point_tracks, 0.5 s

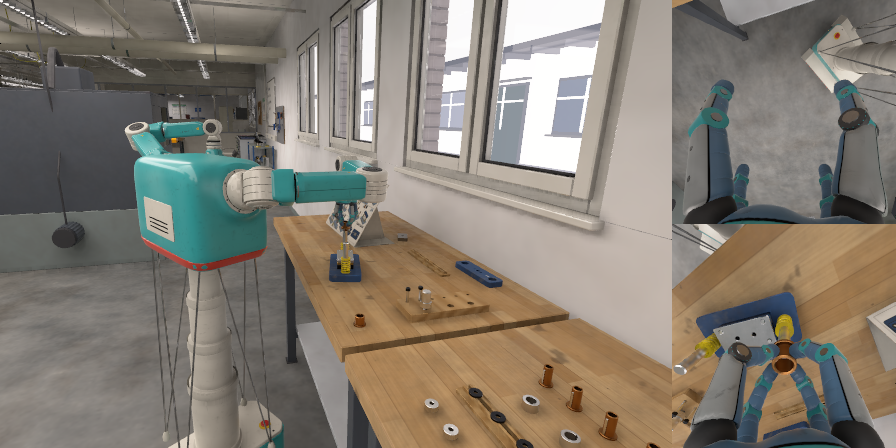R 37 -5 1445, -1 97 25, 87 -12 48, 19, tips 0 -16 122, 17 0 122, 0 17 122, -16 0 123. L -519 -198 1679, -1 97 26, 72 19 -66, 126, tips 0 73 123, 73 0 123, 0 -73 123, -73 0 123. Base. Camera 529, 1 -97 -26
0: (345.4, 189.7, 1.415)
1: (340.3, 222.2, 1.435)
2: (349.4, 221.0, 1.454)
3: (0.000, -0.016, 0.122)
4: (0.017, 0.000, 0.122)
5: (0.000, 0.017, 0.122)
6: (-0.016, 0.000, 0.123)
10: (213.3, 149.2, 1.648)
11: (224.2, 179.3, 1.630)
12: (206.6, 175.5, 1.727)
13: (0.000, 0.073, 0.123)
14: (0.073, 0.000, 0.123)
15: (0.000, -0.073, 0.123)
16: (-0.073, 0.000, 0.123)
base: (0.000, 0.000, 0.000)

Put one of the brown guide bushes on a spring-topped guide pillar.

0: (344.9, 192.6, 1.418)
1: (341.6, 224.7, 1.442)
2: (347.3, 224.0, 1.454)
3: (0.000, 0.003, 0.110)
4: (-0.010, 0.000, 0.104)
5: (0.000, -0.013, 0.103)
6: (0.014, 0.000, 0.103)
10: (213.2, 149.2, 1.647)
11: (224.1, 179.3, 1.630)
12: (206.6, 175.5, 1.727)
